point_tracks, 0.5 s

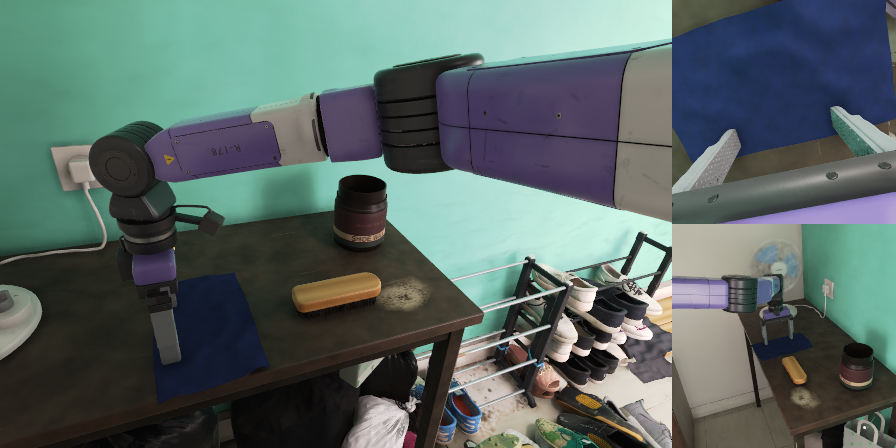R -249 151 597, -5 88 48, 37 46 -81, 109. Camera 443, 4 -88 -48
0: (154.6, 256.8, 0.540)
1: (166.8, 297.7, 0.649)
2: (169.6, 355.6, 0.545)

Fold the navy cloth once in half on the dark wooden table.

0: (161.1, 234.1, 0.546)
1: (172.5, 285.1, 0.640)
2: (175.2, 323.2, 0.566)
